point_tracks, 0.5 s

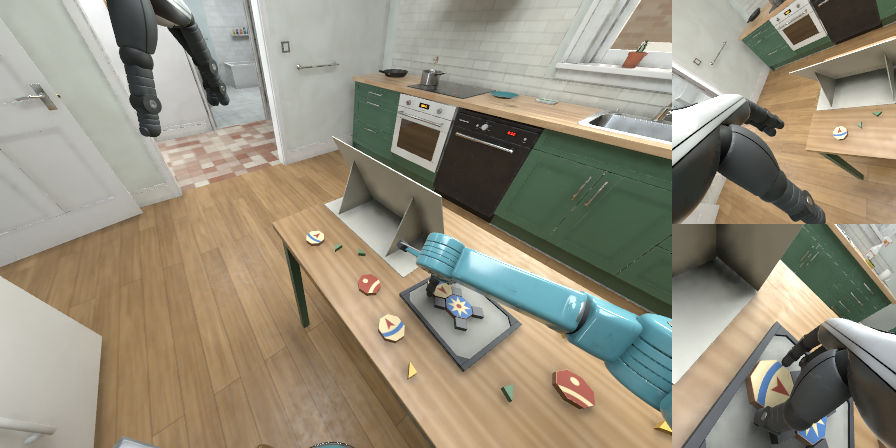R 275 163 586, 0 75 66, 88 -32 36, 41, tips 15 9 124, 15 85 125, 6 45 62. L -170 -135 259, 0 74 67, -19 66 -73, 96, tips 15 12 123, 21 -106 124, 4 -106 125. Base. Camera 540, 0 -75 -67
0: (456.6, 255.2, 0.507)
1: (431.7, 290.0, 0.575)
2: (448.2, 280.4, 0.597)
3: (0.015, 0.009, 0.124)
4: (0.015, 0.085, 0.125)
5: (0.006, 0.045, 0.062)
10: (123.3, -57.6, 0.179)
11: (148.7, 122.6, 0.217)
12: (217.2, 94.4, 0.302)
13: (0.015, 0.012, 0.123)
14: (0.021, -0.106, 0.124)
15: (0.004, -0.106, 0.125)
base: (0.000, 0.000, 0.000)

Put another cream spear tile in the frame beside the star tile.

0: (453.1, 252.0, 0.471)
1: (426.1, 290.0, 0.539)
2: (445.5, 278.8, 0.562)
3: (0.015, 0.005, 0.124)
4: (0.015, 0.089, 0.125)
5: (0.006, 0.044, 0.073)
